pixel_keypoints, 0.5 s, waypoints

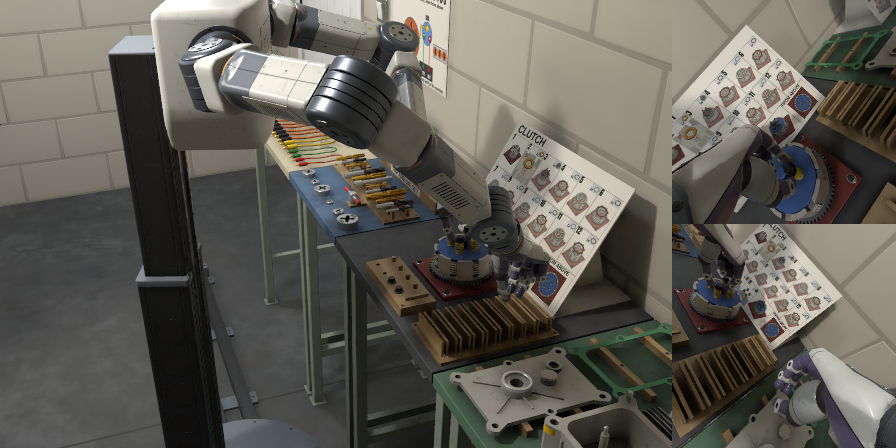R 309 119 1318, 2 89 46, 72 -33 60, 10, tips 15 34 124, 23 59 125, 6 59 126, -10 40 66, -21 39 59. L 265 23 1597, 2 88 48, -100 1 2, 11, tips 15 -29 124, 15 -65 125, 7 -43 72, -9 -40 63, -21 -39 58. Base. Camera 1746, -2 -89 -46

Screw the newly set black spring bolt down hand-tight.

R679510499t501500500r500500500l501500499 L626439500621519494624510506t500495500i500504500m500500501r499500503l500500501
